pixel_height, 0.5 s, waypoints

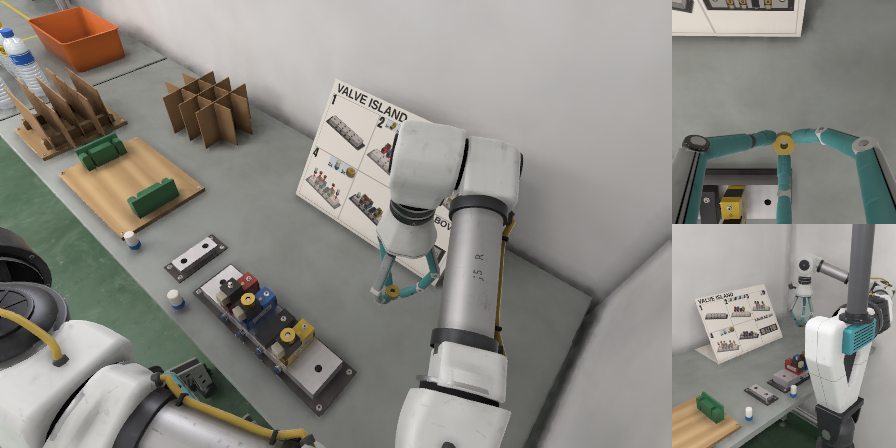R 112 565 347, 1 100 0, 33 0 -94, 20, tips 0 -16 199, 14 8 199, -14 8 199. Base. Camera 696, 2 75 66, 100 -2 0

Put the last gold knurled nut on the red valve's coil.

R284251142500500501486t500509498i487493495m513492495 B500500500
